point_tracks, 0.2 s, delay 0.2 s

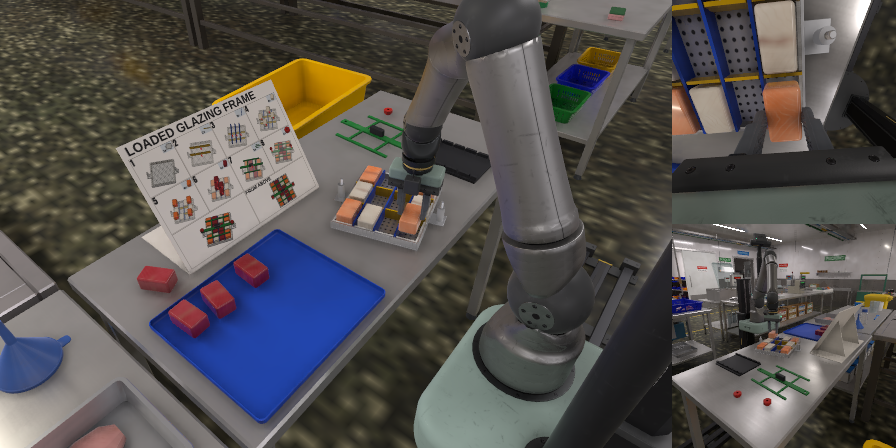R 173 -29 1063, 1 76 65, 92 24 -30, 41. Base. Camera 749, -1 -76 -65
0: (416.6, 165.8, 0.985)
1: (398.3, 207.0, 1.072)
2: (424.4, 213.2, 1.054)
base: (0.000, 0.000, 0.000)

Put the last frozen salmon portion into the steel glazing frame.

0: (415.9, 170.7, 0.993)
1: (398.2, 211.3, 1.080)
2: (423.3, 217.3, 1.063)
